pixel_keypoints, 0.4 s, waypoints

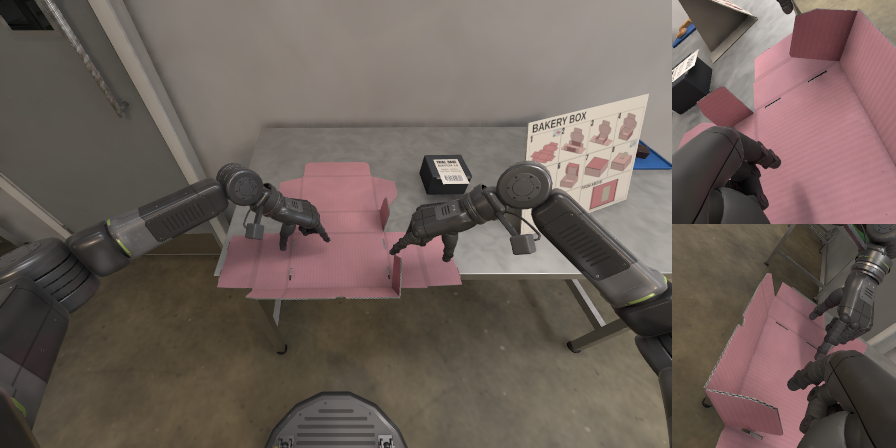R 175 62 561, -6 64 76, -99 -12 3, 66, tips 15 -8 124, 15 102 125, 6 44 74, -10 41 66, -22 39 60. L -74 45 658, 1 65 76, -98 17 -14, 65, tips 15 8 124, 14 -101 125, 6 -44 74, -10 -40 66, -22 -39 59. Base. Head 0 48. Camera 1396, 0 -65 -76

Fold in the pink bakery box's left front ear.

R545451573556514556520507566t500501500i500500500m500500500r500500500l501500499 L410492362411552387446537384t500499500i501500500m500500499r500500499l500500500 E499499
